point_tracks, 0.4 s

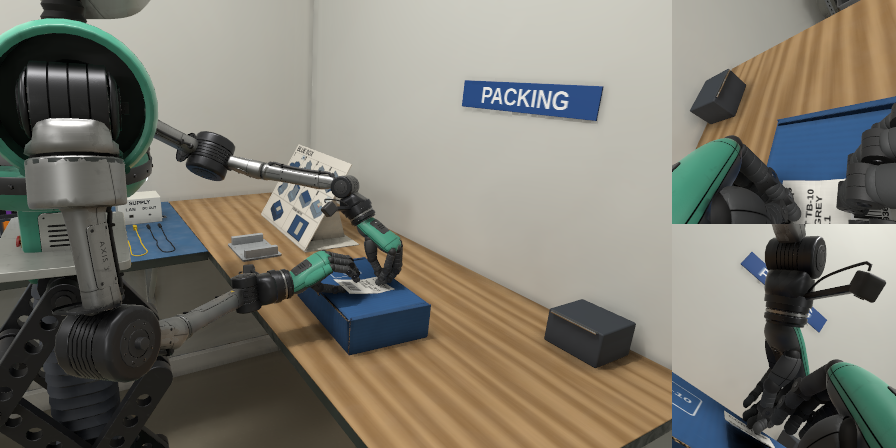R 21 122 1027, 75 43 51, 52 -86 -4, 21, tips 16 29 124, 21 64 126, 4 64 126, -12 64 122, -28 66 109. L 97 125 1062, -3 95 30, -87 -18 47, 0, tips 12 -57 119, 19 -46 123, 3 -50 124, -12 -51 122, -28 -53 110. Base. Camera 524, 4 -95 -30
0: (300.8, 258.1, 0.966)
1: (339.7, 288.0, 1.028)
2: (349.5, 271.8, 1.026)
3: (0.016, 0.029, 0.124)
4: (0.021, 0.064, 0.126)
5: (0.004, 0.064, 0.126)
6: (-0.012, 0.064, 0.122)
7: (-0.028, 0.066, 0.109)
10: (382.3, 227.8, 1.026)
11: (374.8, 278.1, 1.067)
12: (382.9, 280.2, 1.058)
13: (0.012, -0.057, 0.119)
14: (0.019, -0.046, 0.123)
15: (0.003, -0.050, 0.124)
16: (-0.012, -0.051, 0.122)
17: (-0.028, -0.053, 0.110)
base: (0.000, 0.000, 0.000)

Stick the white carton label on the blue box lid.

0: (298.4, 257.9, 0.964)
1: (336.5, 289.7, 1.026)
2: (348.3, 270.2, 1.024)
3: (0.014, 0.022, 0.125)
4: (0.021, 0.066, 0.126)
5: (0.004, 0.065, 0.126)
6: (-0.013, 0.065, 0.122)
7: (-0.027, 0.067, 0.109)
10: (381.8, 229.5, 1.029)
11: (374.0, 279.6, 1.070)
12: (382.2, 281.7, 1.060)
13: (0.017, -0.069, 0.112)
14: (0.020, -0.036, 0.119)
15: (0.005, -0.043, 0.121)
